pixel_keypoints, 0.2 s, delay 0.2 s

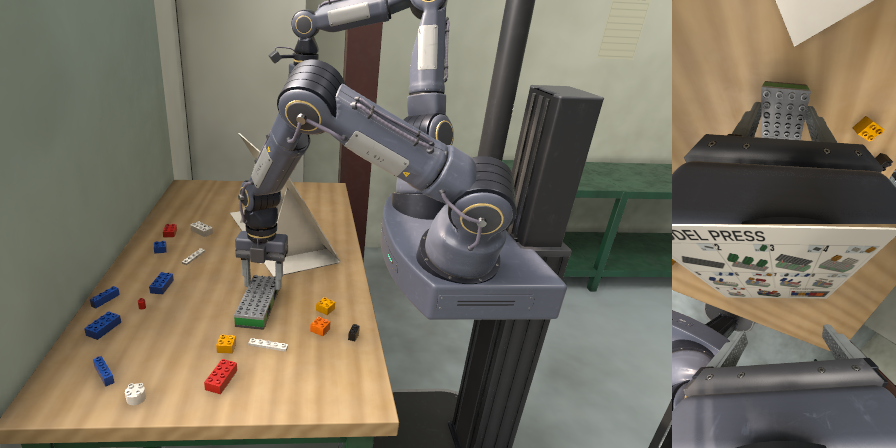R -88 -314 1291, -5 90 43, -53 -39 75, 110. L -172 137 1091, -4 90 43, 99 8 -7, 63. Base. Camera 1439, 4 -90 -43

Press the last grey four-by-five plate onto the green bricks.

R468263500478338500456324500 L425517499446587498408582499 B500500500
